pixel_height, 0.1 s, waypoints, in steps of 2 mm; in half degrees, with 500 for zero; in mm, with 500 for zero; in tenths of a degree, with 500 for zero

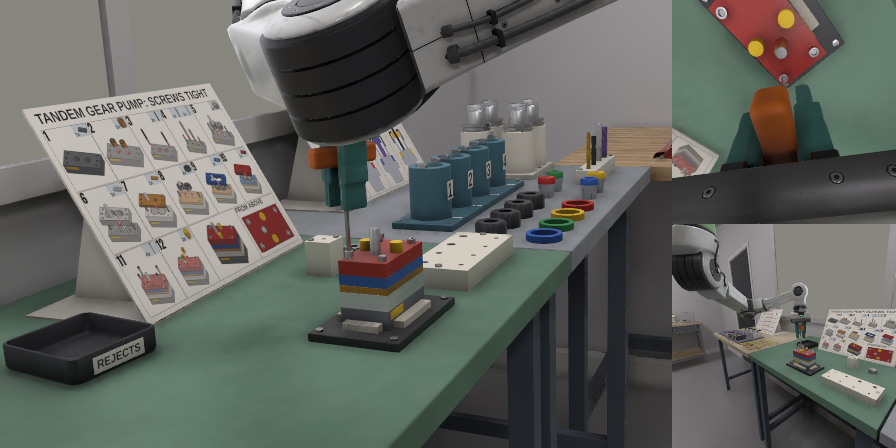R 0 173 929, 0 100 0, 52 0 -85, 21. Base. Camera 1169, -1 21 98, 100 6 0

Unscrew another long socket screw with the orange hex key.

R345197497500424500479 B500500500
